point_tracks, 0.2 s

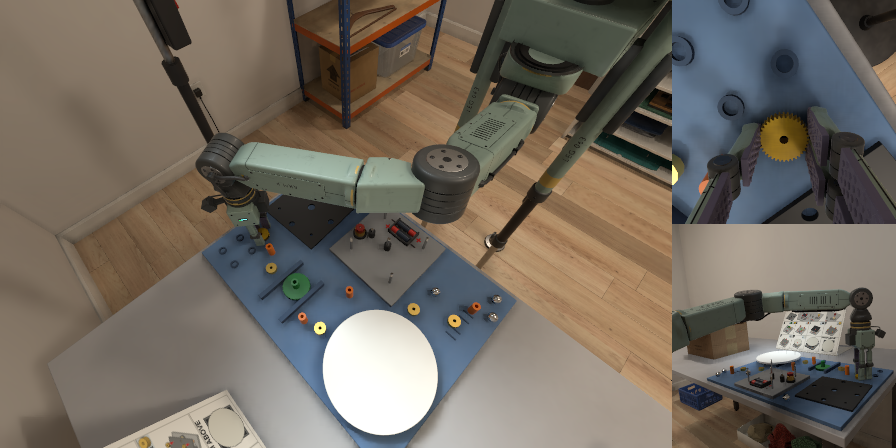R -183 19 742, 4 52 85, -9 -85 53, 34. Base. Camera 666, -4 -52 -85
0: (243.7, 201.6, 0.640)
1: (258.0, 240.6, 0.728)
2: (259.0, 221.4, 0.756)
base: (0.000, 0.000, 0.000)

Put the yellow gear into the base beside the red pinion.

0: (243.9, 201.3, 0.639)
1: (258.2, 239.0, 0.729)
2: (259.1, 222.5, 0.754)
